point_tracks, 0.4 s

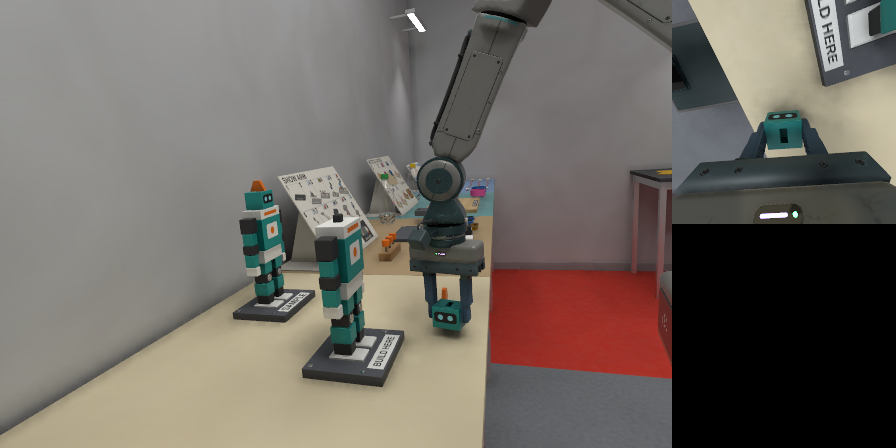R 190 147 710, 10 98 17, -82 -1 57, 45. Base. Camera 321, -9 -98 -17
0: (444.3, 241.1, 0.690)
1: (467.8, 313.5, 0.692)
2: (429.9, 308.4, 0.729)
base: (0.000, 0.000, 0.000)

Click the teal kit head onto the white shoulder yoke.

0: (427.9, 191.7, 0.668)
1: (450.0, 264.3, 0.683)
2: (415.4, 265.8, 0.694)
